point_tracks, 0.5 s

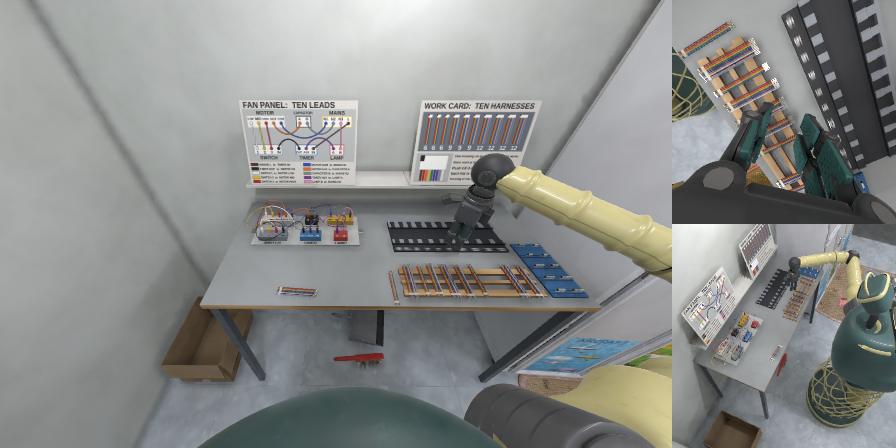R 378 43 699, 1 73 68, 70 -49 52, 39. Base. Head -18 40. Camera 638, 0 -77 -64
0: (472.0, 206.7, 0.617)
1: (452.2, 241.7, 0.683)
2: (460.0, 231.8, 0.714)
base: (0.000, 0.000, 0.000)
head: (-0.315, 0.699)

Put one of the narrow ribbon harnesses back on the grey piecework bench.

0: (495.2, 216.8, 0.607)
1: (469.2, 249.2, 0.679)
2: (484.3, 244.5, 0.694)
